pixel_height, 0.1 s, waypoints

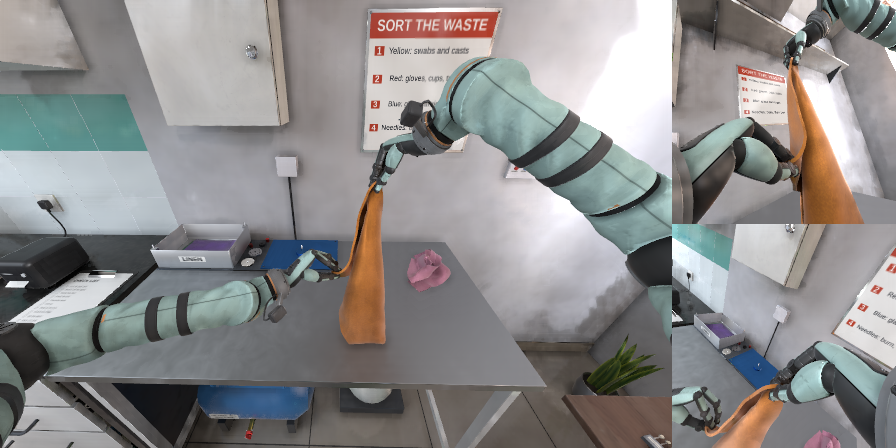R 76 148 410, -40 92 1, -22 -10 97, 0, tips 11 31 106, 18 42 105, 5 43 107. L 0 343 385, 87 45 20, -21 70 -68, 0, tips 12 -31 105, 16 -41 105, 2 -43 107. Base. Head 1 27. Camera 596, 0 50 87, 100 0 0

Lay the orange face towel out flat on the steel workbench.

R377183448502499499500t504525491i499486494m500491495 L327262272513511514500t503478491i500513495m501509495 B500500500 E501500
